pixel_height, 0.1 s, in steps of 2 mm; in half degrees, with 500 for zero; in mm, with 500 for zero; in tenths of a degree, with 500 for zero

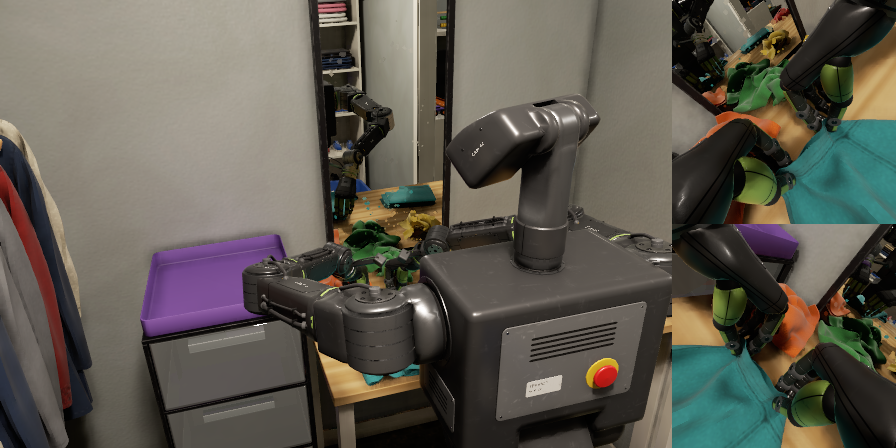R 114 740 1212, -16 99 -4, -62 -7 79, 0, tips 14 42 125, 20 55 126, 4 53 126, -13 47 122, -28 49 109. L 31 739 1192, 15 99 4, -21 7 -98, 0, tips 15 -41 124, 21 -55 126, 4 -54 125, -12 -48 122, -27 -50 109. Base. Camera 1580, -2 40 92, 100 6 0

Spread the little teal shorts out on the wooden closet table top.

R391294412499500498500t502518493i499487495m501494497r500501500l500501500 L362300412498500501500t502484494i499511496m500505498r500500500l500500500 B500500500
